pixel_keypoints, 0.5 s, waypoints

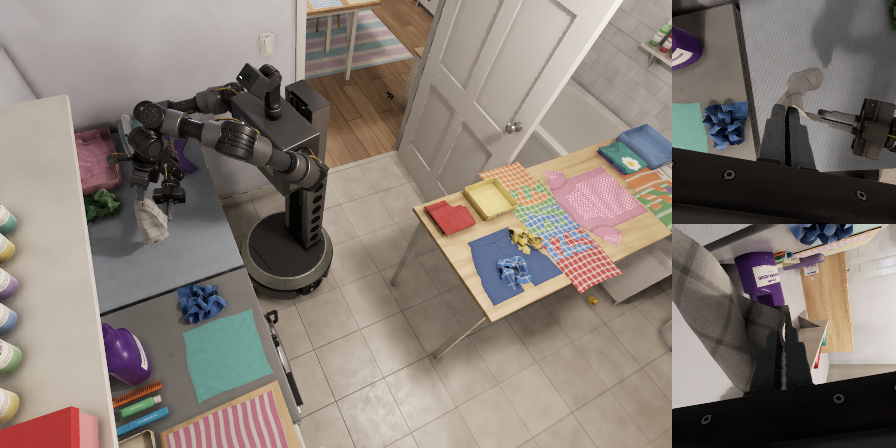R -638 -23 1439, 9 90 -42, 99 -4 14, 6. L -631 -91 1233, -37 70 61, -10 -68 72, 2. Base. Camera 2238, 9 -56 -83

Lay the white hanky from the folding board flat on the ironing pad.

R335449500330490500333489499 L308413500307452503305461497 B500500500
